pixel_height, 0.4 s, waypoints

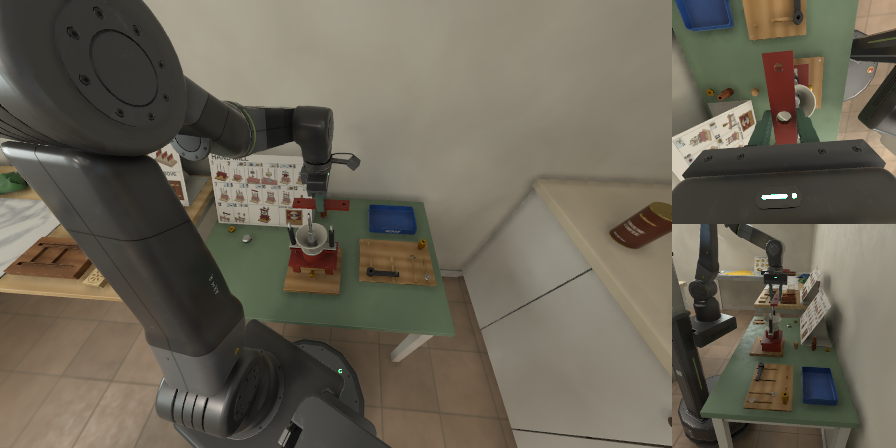R -42 457 458, 0 100 0, -8 0 -100, 33. Base. Head -61 50. Camera 776, 0 77 64, 100 0 0

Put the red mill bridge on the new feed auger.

R307209311500500501490 B500500500
